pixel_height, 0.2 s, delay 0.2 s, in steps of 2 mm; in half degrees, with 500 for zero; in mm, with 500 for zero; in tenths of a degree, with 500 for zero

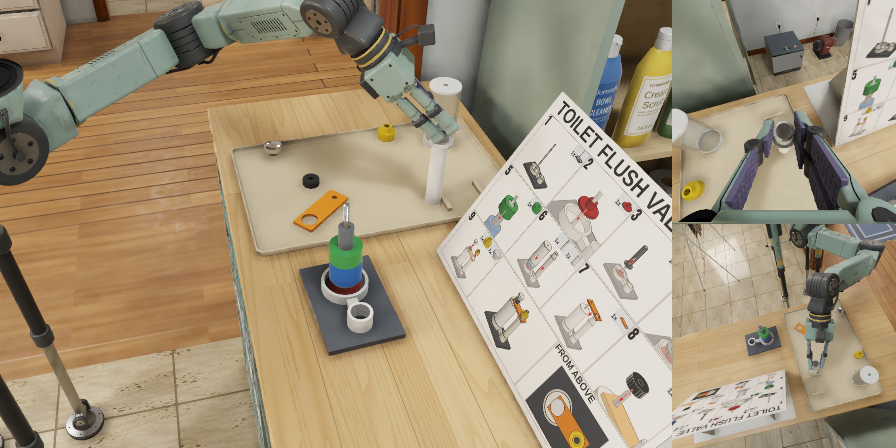R 164 543 852, 68 73 -6, -9 0 -100, 25. Base. Camera 1565, 0 66 75, 100 -1 0

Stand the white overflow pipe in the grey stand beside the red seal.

R439110525500501501490 B500500500
